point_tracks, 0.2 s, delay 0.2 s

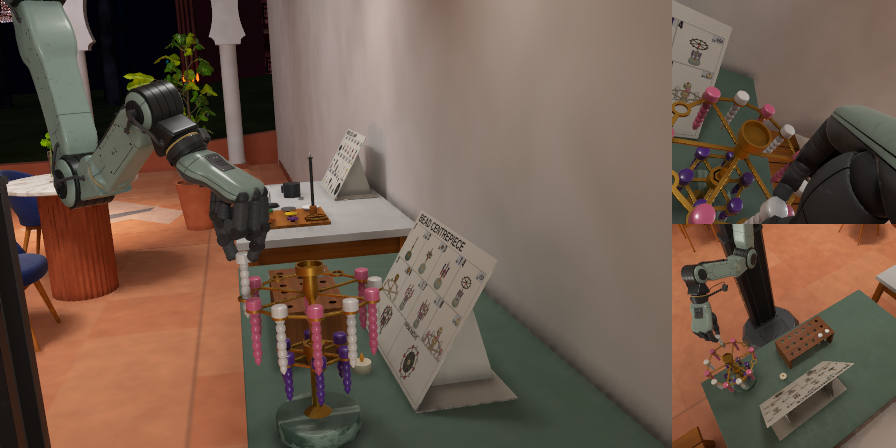R -146 41 1018, 7 97 22, 90 4 -42, 8, tips 19 36 149, 21 72 150, 8 54 78, -13 51 69. Camera 594, -5 -97 -23
0: (234.3, 173.8, 0.991)
1: (234.6, 248.7, 1.024)
2: (249.7, 249.6, 1.012)
3: (0.019, 0.036, 0.149)
4: (0.021, 0.072, 0.150)
5: (0.008, 0.054, 0.078)
6: (-0.013, 0.051, 0.069)

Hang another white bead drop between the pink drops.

0: (235.9, 197.2, 0.999)
1: (238.3, 270.9, 1.030)
2: (249.0, 271.8, 1.022)
3: (0.020, 0.044, 0.147)
4: (0.023, 0.064, 0.148)
5: (0.008, 0.053, 0.079)
